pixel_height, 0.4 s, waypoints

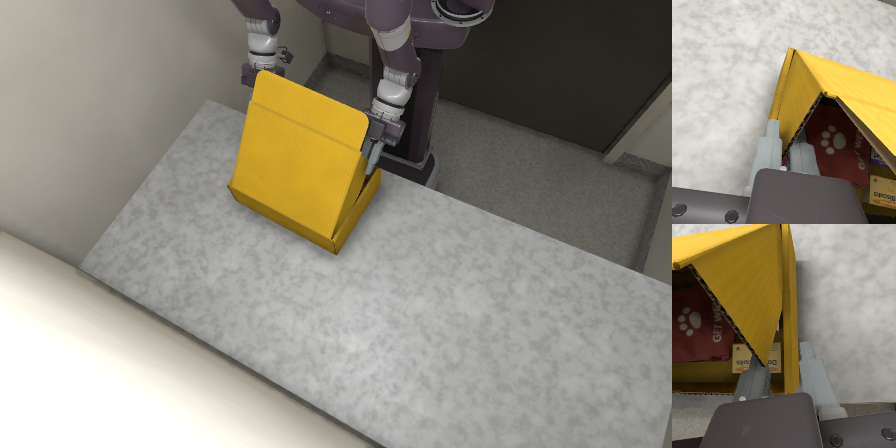R -262 885 708, -16 83 -54, -92 7 39, 30. L -5 864 528, -37 71 -60, -89 -9 44, 10. Base. Camera 1047, -8 91 41, 100 8 0

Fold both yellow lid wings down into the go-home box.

R264114161501503499499 L366166182500500501495 B500500500
